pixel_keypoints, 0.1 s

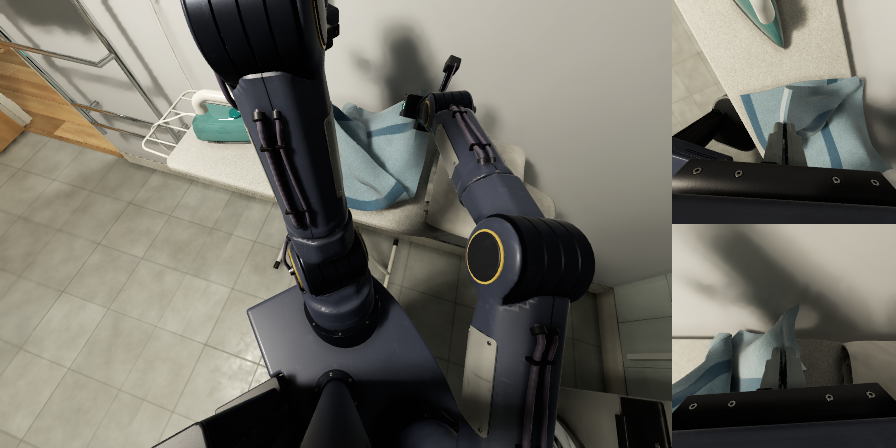R 208 -295 699, 3 -41 91, 98 18 5, 5. L -48 -319 595, 0 44 90, 70 -64 31, 3. Camera 1533, 0 -44 -90

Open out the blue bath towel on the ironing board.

R608312427589310437595314438 L471164462481259471471269467
